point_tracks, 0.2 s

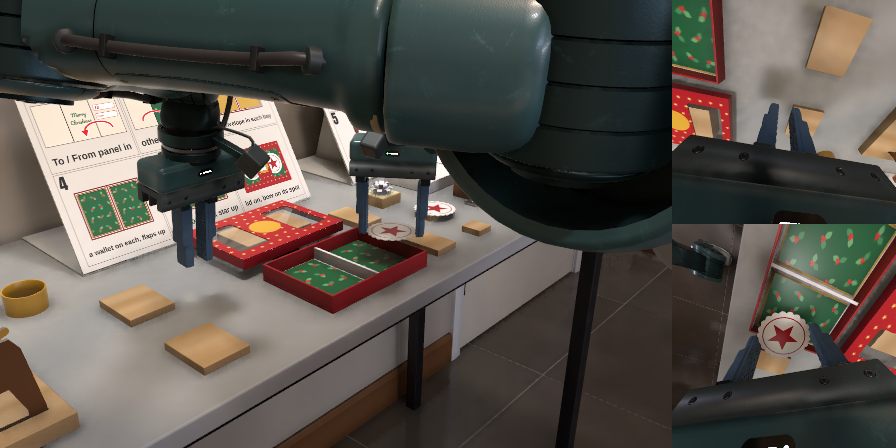R 75 1 923, 0 93 37, -99 -6 15, 65. L -164 32 792, -6 90 43, -69 27 -67, 16. Base. Camera 398, -1 -93 -37
0: (393.5, 137.4, 0.879)
1: (422.2, 225.8, 0.916)
2: (359.2, 222.0, 0.929)
10: (190.8, 153.2, 0.741)
11: (181.2, 255.4, 0.780)
12: (206.8, 246.2, 0.804)
base: (0.000, 0.000, 0.000)

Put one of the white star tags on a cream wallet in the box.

0: (364.6, 141.4, 0.850)
1: (394.1, 232.5, 0.888)
2: (331.5, 228.4, 0.900)
10: (148.5, 155.1, 0.729)
11: (142.8, 256.7, 0.773)
12: (163.6, 249.5, 0.791)
